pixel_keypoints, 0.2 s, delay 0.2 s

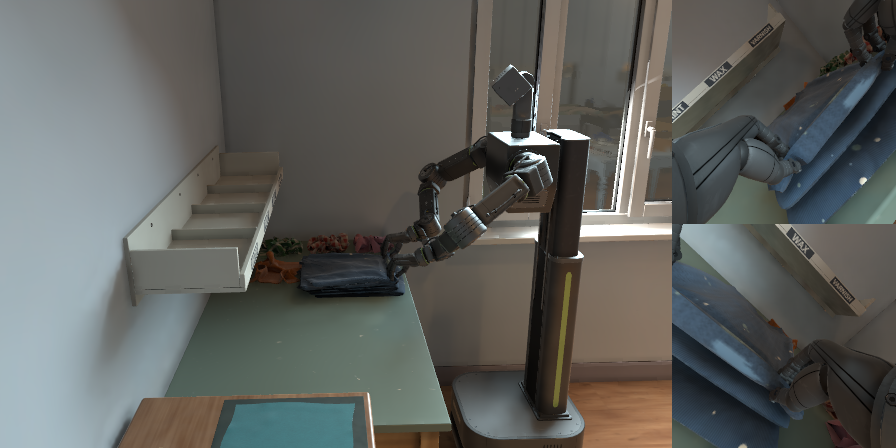R 189 123 2229, -41 87 28, -91 -39 -14, 4, tips 13 28 105, 19 46 106, 8 44 106, -12 41 102, -23 40 92. L 196 182 2049, -41 84 37, 89 46 -6, 0, tips 19 -31 105, 19 -46 107, 6 -42 105, -11 -38 101, -23 -40 92. Base. Camera 867, -2 -95 -31

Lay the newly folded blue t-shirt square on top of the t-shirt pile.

R566507500553549500550547501t504537480i497479490m496487493r503493497l500500500 L574535500560579500557577500t499465480i497523489m498510495r501503498l499499500 B500500500
